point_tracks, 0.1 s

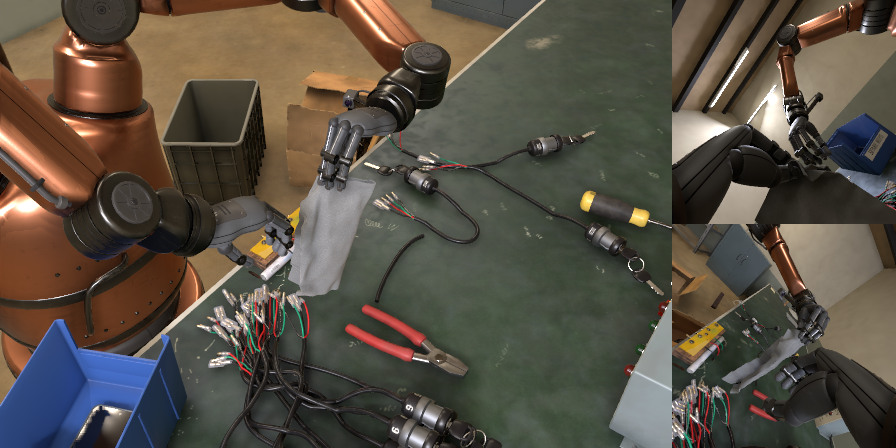R -93 31 820, 25 59 77, 76 -61 22, 24, tips 13 21 104, 18 58 106, 3 58 105, -10 58 102. L -12 -57 849, -42 91 1, 41 18 89, 0, tips 11 -32 105, 15 -44 106, 4 -42 106, -10 -38 102. Camera 755, -5 -72 -69
0: (220.5, 186.4, 0.728)
1: (243.9, 260.5, 0.816)
2: (272.6, 237.7, 0.825)
3: (0.013, 0.021, 0.104)
4: (0.018, 0.058, 0.106)
5: (0.003, 0.058, 0.105)
6: (-0.010, 0.058, 0.102)
10: (365.5, 89.7, 0.849)
11: (329.0, 179.1, 0.858)
12: (322.3, 175.2, 0.840)
13: (0.011, -0.032, 0.105)
14: (0.015, -0.044, 0.106)
15: (0.004, -0.042, 0.106)
16: (-0.010, -0.038, 0.102)

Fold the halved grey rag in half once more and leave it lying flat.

0: (220.5, 186.4, 0.728)
1: (244.0, 260.4, 0.816)
2: (272.6, 237.6, 0.825)
4: (0.018, 0.058, 0.105)
10: (365.6, 89.7, 0.849)
11: (329.1, 179.0, 0.858)
12: (322.4, 175.2, 0.840)
13: (0.015, -0.054, 0.097)
14: (0.016, -0.030, 0.100)
15: (0.004, -0.036, 0.103)
